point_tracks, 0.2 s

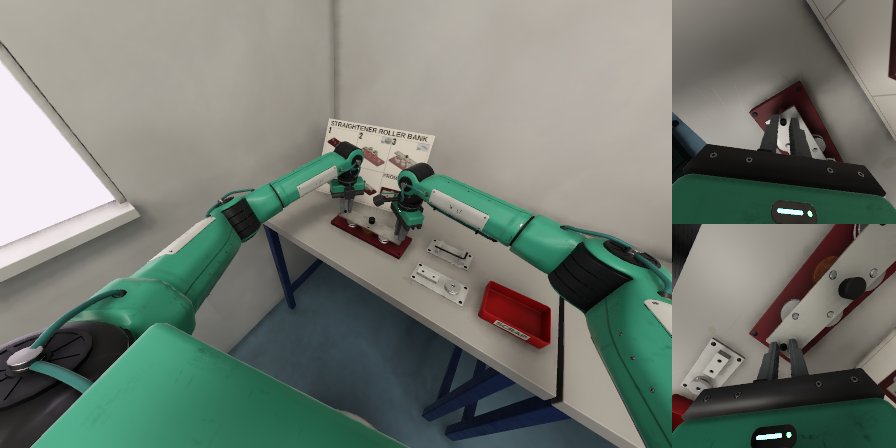R 207 34 726, -1 73 69, -24 -67 70, 16. L 36 -54 821, -1 73 69, 98 -13 15, 16. Base. Camera 577, 0 -73 -68
0: (407.2, 204.6, 0.643)
1: (401.3, 237.5, 0.713)
2: (396.4, 229.8, 0.738)
10: (346.3, 180.1, 0.738)
11: (349.7, 207.6, 0.823)
12: (340.1, 208.8, 0.818)
base: (0.000, 0.000, 0.000)

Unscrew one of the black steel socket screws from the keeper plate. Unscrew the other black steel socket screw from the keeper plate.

0: (406.9, 204.7, 0.643)
1: (398.3, 237.7, 0.713)
2: (399.0, 230.0, 0.738)
10: (346.1, 180.1, 0.738)
11: (349.7, 209.2, 0.816)
12: (340.2, 207.3, 0.824)
